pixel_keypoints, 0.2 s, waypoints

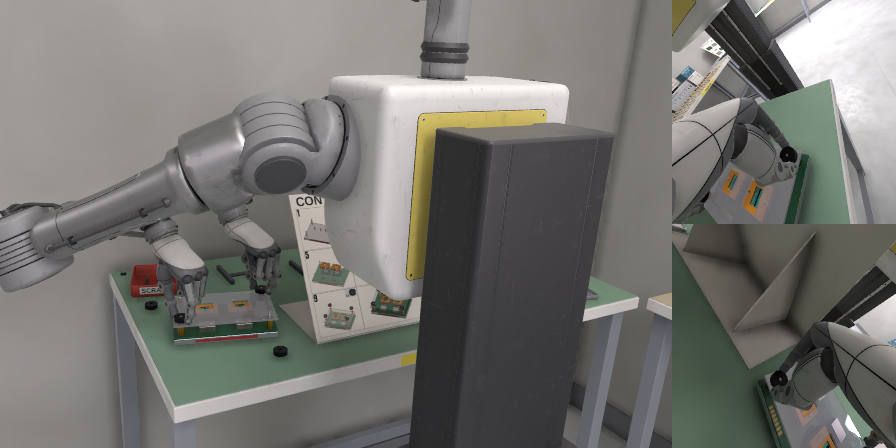R -160 130 1336, -5 95 29, 83 20 -52, 13, tips 15 31 135, 16 71 136, 7 49 68, -11 46 60. L -295 172 1190, -4 95 30, -83 -20 52, 13, tips 15 -30 135, 17 -70 136, 7 -48 68, -11 -47 60. Base. Camera 589, 4 -95 -30

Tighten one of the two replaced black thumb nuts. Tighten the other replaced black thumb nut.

R425510500418586501432593499t500499500i500500500m500500500r500500500 L343545500339628501353637499t500501499i500499500m500500500r500501500
